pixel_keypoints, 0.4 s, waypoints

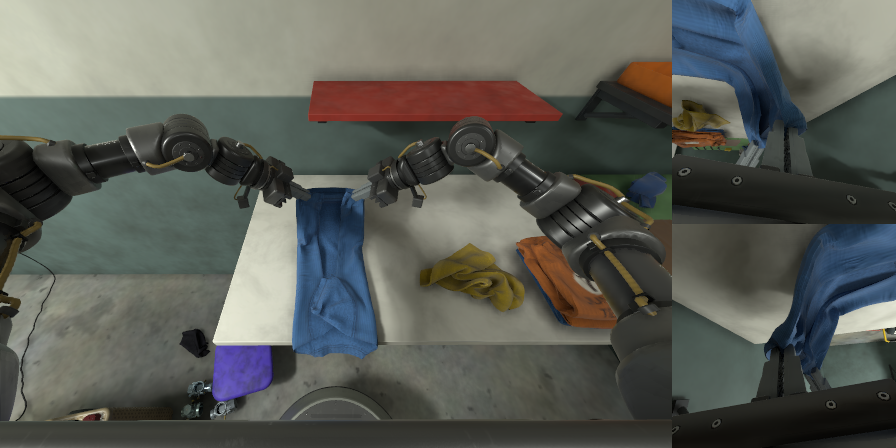R 58 -78 641, -64 24 73, -23 84 -48, 3. L -83 -78 637, 63 23 74, -26 -84 48, 3. Base. Head 0 49. Camera 1392, 0 -66 -75

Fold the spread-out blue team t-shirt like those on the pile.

R557430500521452497520458503 L430430499467451496469458502 B455500500
